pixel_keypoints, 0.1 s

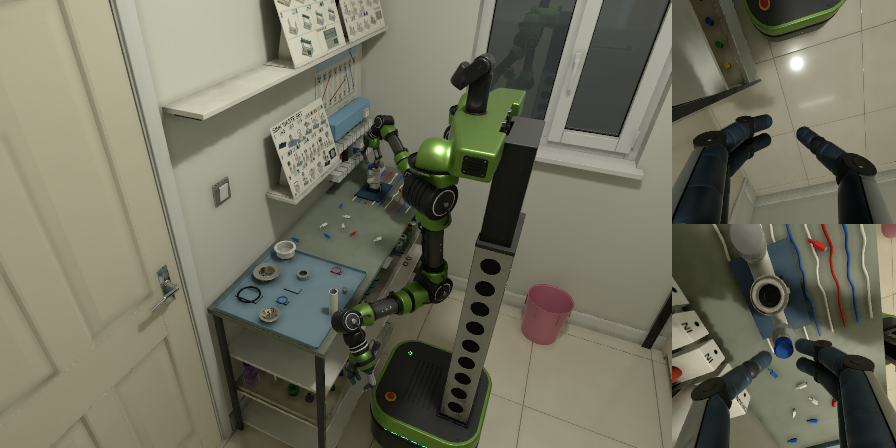R 176 -313 2251, 1 84 54, 75 35 -56, 25, tips 0 -22 145, 12 21 146, -12 20 146. L 80 509 1422, 0 83 55, 68 40 -61, 26, tips 0 22 146, 12 -21 146, -12 -21 146. Base. Camera 1980, 0 -83 -56

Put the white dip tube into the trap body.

R535368495529400497538404494t500500500i500501500m500501500 L525698500528741502520729498i500500500m500500500 B500500500
